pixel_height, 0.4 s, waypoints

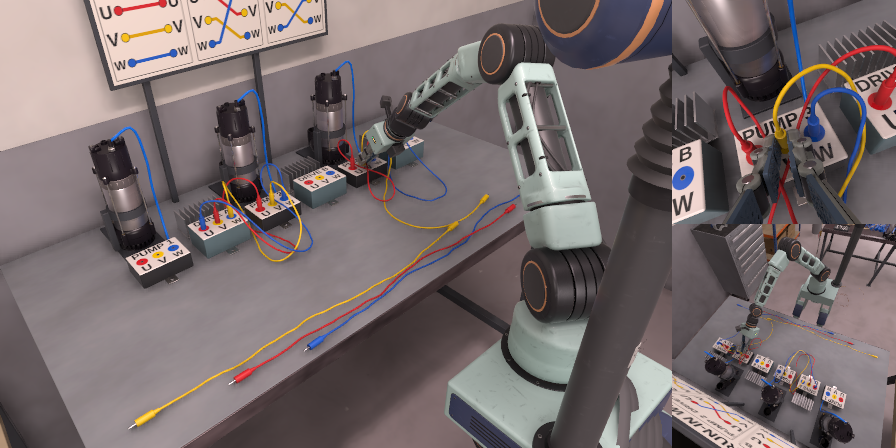R 54 649 1262, -37 71 60, 85 -1 53, 11. Base. Camera 715, -2 56 83, 100 4 0

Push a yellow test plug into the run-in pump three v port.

R365157066500500500511 B500500500
